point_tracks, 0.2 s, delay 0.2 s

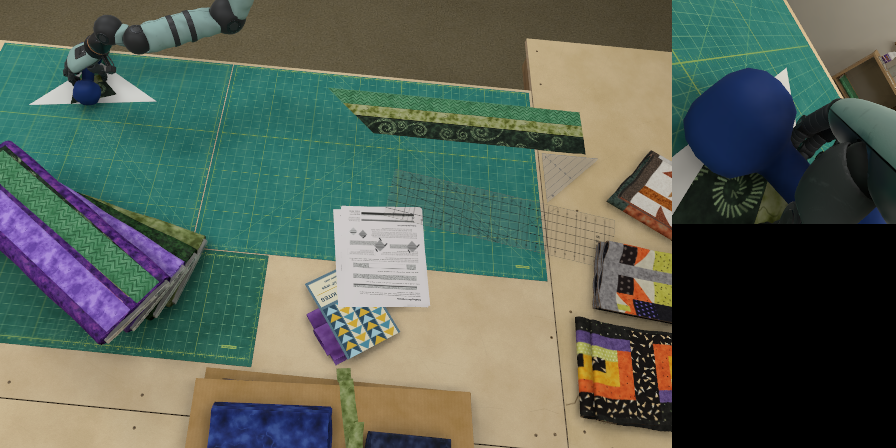R -723 -426 1634, -10 24 97, -98 16 -14, 60, tips 15 11 125, 24 87 126, 5 85 125, -14 84 122, -35 82 111. Base. Camera 1296, 4 -47 -88
0: (75.3, 56.9, 1.518)
1: (103.8, 76.6, 1.640)
2: (75.7, 80.0, 1.629)
3: (0.015, 0.011, 0.125)
4: (0.024, 0.087, 0.126)
5: (0.005, 0.085, 0.125)
6: (-0.014, 0.084, 0.122)
7: (-0.035, 0.082, 0.111)
base: (0.000, 0.000, 0.000)

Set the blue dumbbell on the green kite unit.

0: (74.7, 56.4, 1.516)
1: (101.1, 76.4, 1.637)
2: (77.4, 79.3, 1.628)
3: (0.015, 0.017, 0.124)
4: (0.024, 0.080, 0.126)
5: (0.005, 0.078, 0.125)
6: (-0.013, 0.075, 0.122)
7: (-0.034, 0.077, 0.109)
